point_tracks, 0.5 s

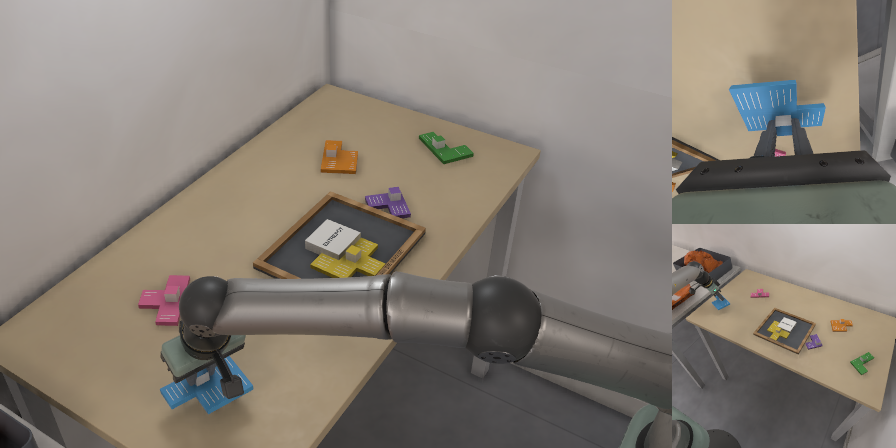R -208 226 1138, -21 54 82, -81 38 -45, 21. Base. Camera 965, -1 -78 -63
0: (203.7, 338.5, 1.040)
1: (210.6, 364.7, 1.147)
2: (186.8, 377.2, 1.129)
base: (0.000, 0.000, 0.000)

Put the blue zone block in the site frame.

0: (203.0, 337.2, 1.038)
1: (204.0, 366.7, 1.141)
2: (192.3, 372.8, 1.132)
base: (0.000, -0.002, 0.000)
